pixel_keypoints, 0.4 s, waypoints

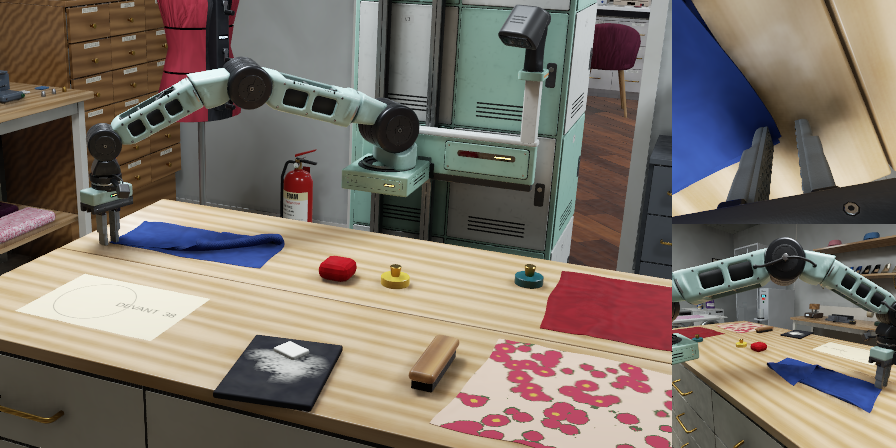R -515 32 2096, -3 95 32, -61 24 -75, 20. Camera 724, 3 -95 -32

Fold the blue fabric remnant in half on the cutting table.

R270431496281503497265511495
